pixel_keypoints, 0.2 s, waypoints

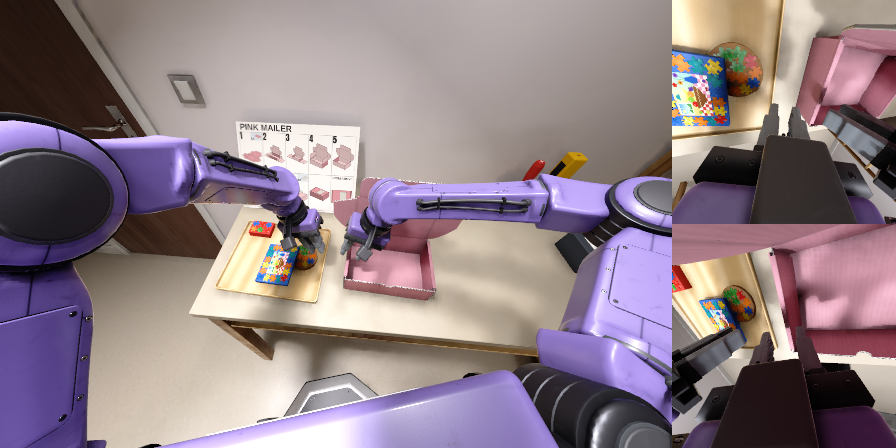R 42 72 594, -32 56 76, 93 34 14, 34. L -53 63 608, 34 65 68, 93 -10 -37, 17. Base. Camera 621, 0 -64 -77

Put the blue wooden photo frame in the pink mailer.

R531506497497535492519548499 L449488499474532504465533498 B500500500
